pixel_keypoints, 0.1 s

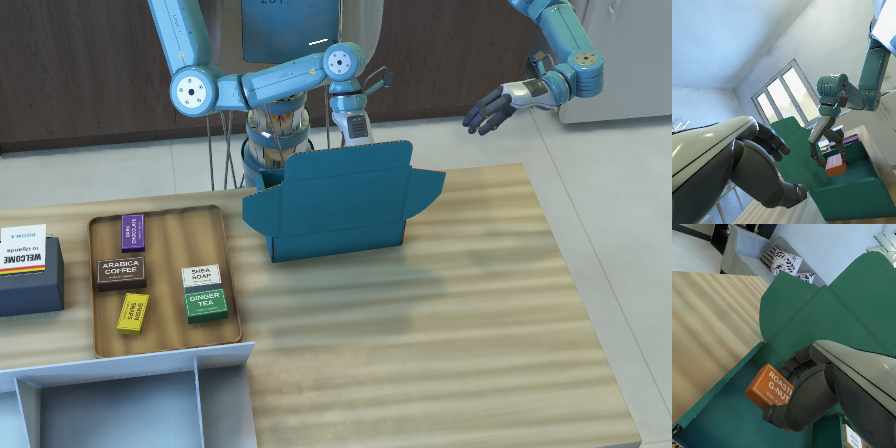R 43 -81 1880, -5 68 73, 22 72 -66, 43, tips 15 19 124, 23 76 125, 4 77 125. L 257 -177 1846, -71 61 35, 50 9 86, 47, tips 15 -15 125, 21 -78 126, 4 -78 125. Base. Camera 2222, 5 -68 -73

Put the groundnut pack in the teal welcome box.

R527360500519420498525447503t504541485i498471491m501483495 L691288500646356499633348501t500500500i500500500 B500500500
